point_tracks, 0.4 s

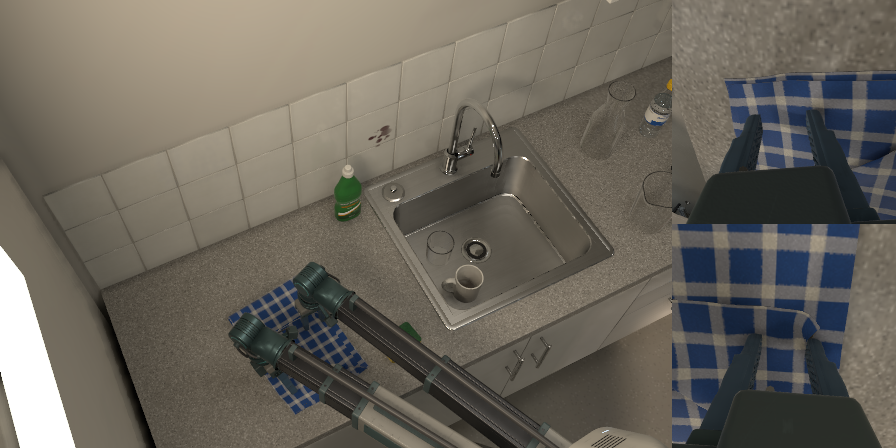R -58 255 1944, 0 52 85, 86 -43 26, 36. L -118 393 1839, 34 63 69, -50 -50 71, 36. Camera 2710, -1 -53 -85
0: (311.4, 300.8, 1.842)
1: (303.5, 325.8, 1.937)
2: (322.2, 315.8, 1.952)
10: (267.5, 357.4, 1.756)
11: (282.0, 374.9, 1.859)
12: (292.4, 389.7, 1.819)

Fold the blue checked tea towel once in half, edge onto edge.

0: (310.5, 300.5, 1.842)
1: (302.8, 325.2, 1.938)
2: (321.5, 315.2, 1.952)
10: (266.9, 356.8, 1.756)
11: (281.5, 374.4, 1.858)
12: (291.9, 389.1, 1.819)
